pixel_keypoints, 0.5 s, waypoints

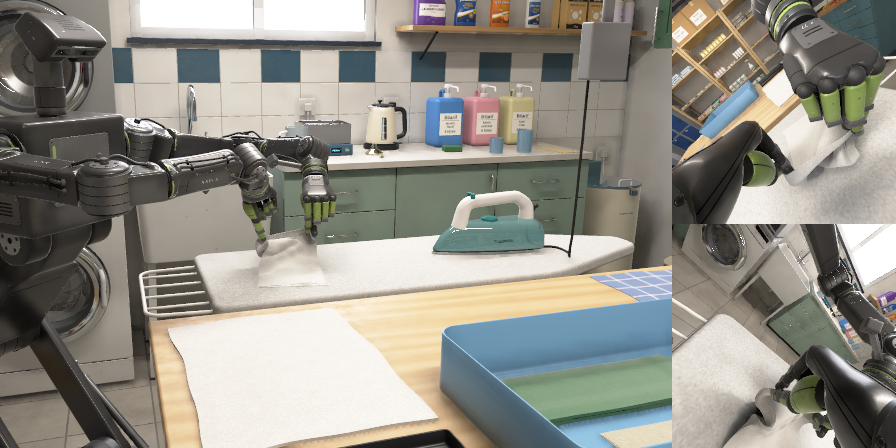R -169 22 1535, 21 90 37, -18 -34 92, 0, tips 15 39 125, 18 52 126, 7 45 63, -10 43 56, -22 42 51. L -58 21 1549, -1 100 4, -14 -4 99, 0, tips 7 -53 120, 20 -33 118, 7 -46 62, -10 -43 56, -22 -42 51. Camera 462, 1 -97 -24

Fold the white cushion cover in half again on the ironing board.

R412443504426518504425513504t501516494i501485494m500500500r500500500l501499500 L474436503474514504474515504t510489496i501503498m500502500r500500500l500500500
